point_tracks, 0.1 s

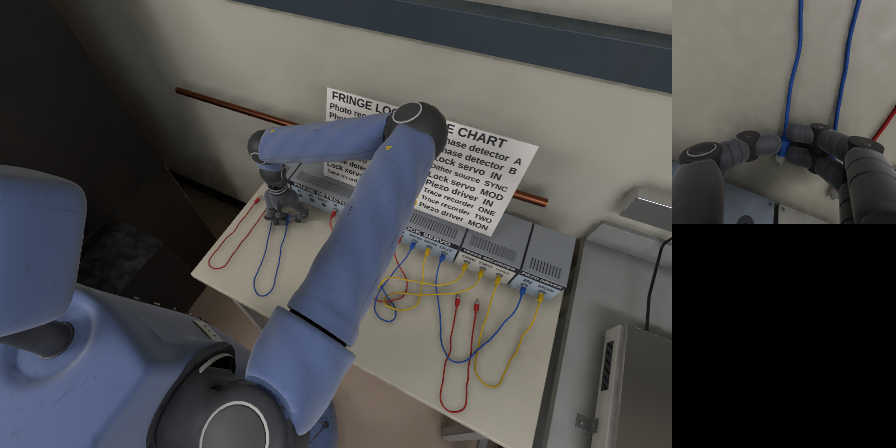R -167 -12 1214, 6 54 84, -99 -3 9, 4, tips 0 -15 157, 15 11 159, -15 13 159. Base. Camera 1001, -7 -54 -84
0: (281.3, 199.1, 1.113)
1: (291.2, 219.7, 1.213)
2: (284.4, 219.5, 1.215)
3: (0.000, -0.015, 0.157)
4: (0.015, 0.011, 0.159)
5: (-0.015, 0.013, 0.159)
base: (0.000, 0.000, 0.000)

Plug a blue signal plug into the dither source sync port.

0: (281.1, 198.7, 1.112)
1: (290.5, 219.3, 1.211)
2: (284.9, 219.1, 1.213)
3: (0.000, -0.005, 0.152)
4: (0.015, 0.002, 0.155)
5: (-0.015, 0.003, 0.155)
